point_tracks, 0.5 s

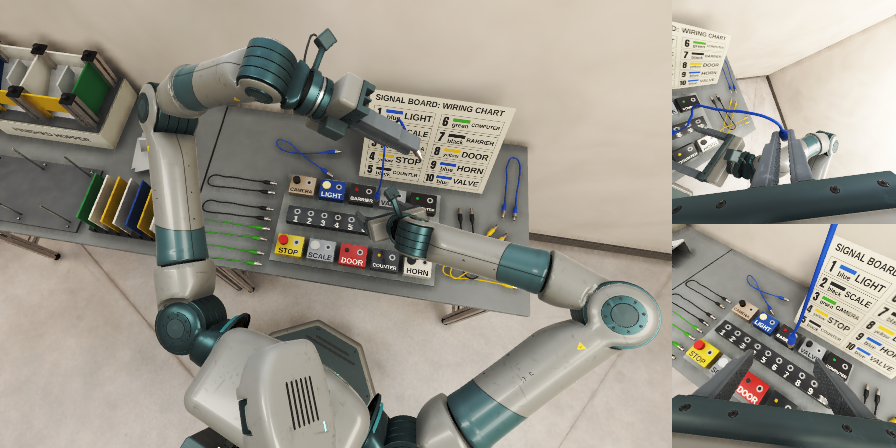R 113 -33 975, -16 -23 96, 96 -26 10, 100. L 123 -135 637, 85 31 42, 46 -5 -89, 12. Base. Camera 1157, 0 -35 -94
0: (392.6, 220.6, 0.860)
1: (356.4, 216.3, 0.969)
2: (400.2, 204.4, 0.981)
10: (348.0, 112.9, 0.586)
11: (413.2, 141.1, 0.623)
12: (401.2, 145.6, 0.652)
base: (0.000, 0.000, 0.000)

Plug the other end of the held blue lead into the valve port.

0: (390.3, 203.4, 0.873)
1: (355.0, 200.9, 0.983)
2: (398.2, 189.3, 0.994)
10: (347.4, 112.3, 0.587)
11: (410.3, 141.4, 0.629)
12: (402.8, 144.2, 0.647)
base: (0.000, 0.000, -0.001)
